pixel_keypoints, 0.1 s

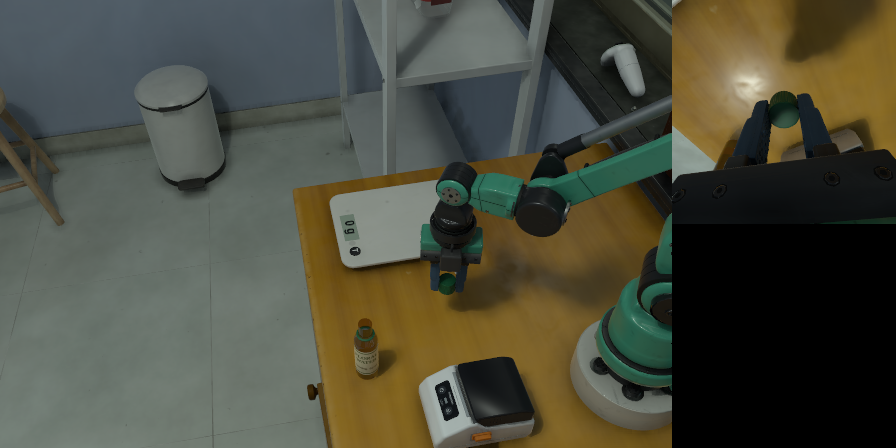R 153 79 874, 6 70 71, 99 6 -14, 22. Camera 770, -6 -70 -71

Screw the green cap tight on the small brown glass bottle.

R600475448588575449602571459
